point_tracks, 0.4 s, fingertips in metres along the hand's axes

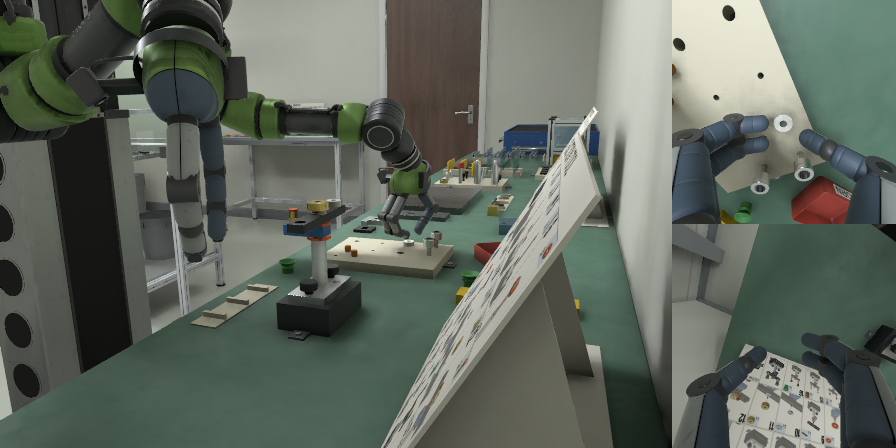R -110 6 435, 3 97 23, -12 -22 97, 38, tips 0 -28 145, 12 27 147, -12 27 147. L 149 24 1094, 2 97 23, 80 -15 58, 29, tips 0 24 129, 12 -23 131, -12 -22 130. Base. Camera 313, -3 -97 -23
0: (183.6, 74.3, 0.408)
1: (193.0, 238.9, 0.407)
2: (201.8, 221.9, 0.463)
3 thumb: (0.000, -0.028, 0.145)
4 index: (0.012, 0.027, 0.147)
5 middle: (-0.012, 0.027, 0.147)
10: (409.7, 175.6, 1.067)
11: (417.8, 233.1, 1.108)
12: (400.1, 237.1, 1.080)
13 thumb: (0.000, 0.024, 0.129)
14 index: (0.012, -0.023, 0.131)
15 middle: (-0.012, -0.022, 0.130)
base: (0.000, 0.000, 0.000)

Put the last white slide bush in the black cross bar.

0: (183.3, 74.4, 0.408)
1: (192.7, 239.1, 0.407)
2: (201.5, 222.1, 0.463)
3 thumb: (0.000, -0.028, 0.146)
4 index: (0.012, 0.027, 0.146)
10: (407.8, 181.6, 1.071)
11: (416.4, 238.4, 1.113)
12: (398.9, 242.8, 1.084)
